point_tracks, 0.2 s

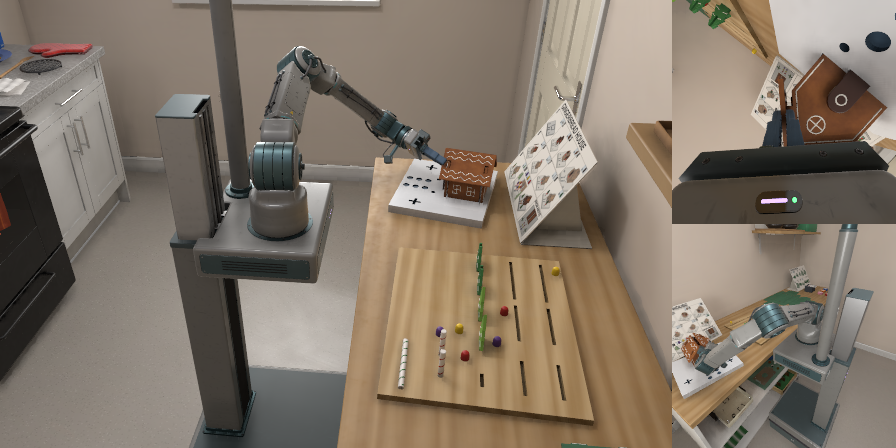R 318 -188 1834, 75 56 -35, 26 24 94, 6. Base. Camera 984, -1 -84 -55
0: (409.5, 139.8, 1.876)
1: (440.8, 158.9, 1.822)
2: (441.7, 161.8, 1.847)
base: (0.000, 0.000, 0.000)

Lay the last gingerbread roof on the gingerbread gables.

0: (409.5, 140.1, 1.879)
1: (440.9, 159.4, 1.828)
2: (441.6, 161.6, 1.847)
